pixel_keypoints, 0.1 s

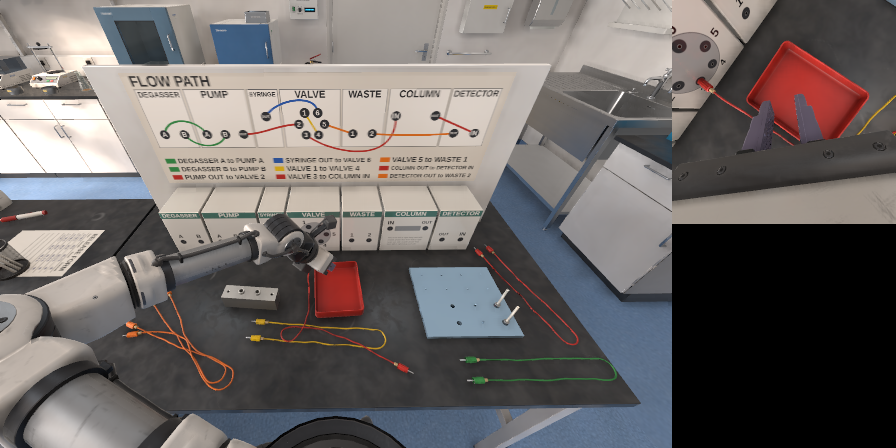R -27 104 716, 34 37 87, 77 42 -48, 26. Base. Head 0 41. Camera 664, 0 -75 -66

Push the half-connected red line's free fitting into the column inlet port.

R473547479490561477501577470 B500500500 E501500
